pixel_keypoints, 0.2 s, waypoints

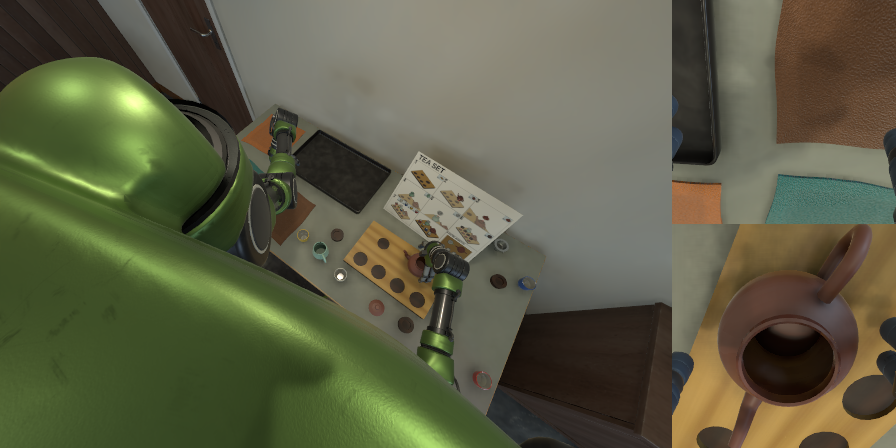R 339 152 906, 0 41 91, -6 91 -41, 120, tips 0 -69 145, 12 68 147, -12 68 147. L -223 -225 1011, 0 42 91, -61 72 -33, 126, tips 0 75 145, 12 -74 147, -12 -74 147. Base. Head 37 65. Camera 967, 0 -42 -91

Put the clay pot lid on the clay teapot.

R600538461586525470589583462t500499500i500501500m500500500 L442394500 B500500500
